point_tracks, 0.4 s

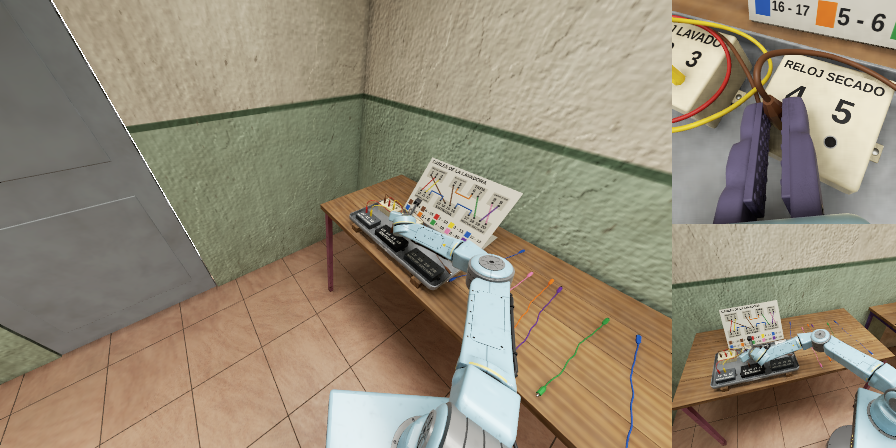R 337 -33 1036, 38 -23 90, 91 27 -31, 9. Base. Camera 742, 0 -76 -64
0: (405.4, 221.6, 0.928)
1: (404.7, 215.1, 1.041)
2: (411.0, 216.7, 1.032)
base: (0.000, 0.000, 0.000)

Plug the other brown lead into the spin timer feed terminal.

0: (405.4, 221.7, 0.930)
1: (405.6, 215.8, 1.041)
2: (410.0, 216.9, 1.035)
base: (0.000, 0.000, 0.001)
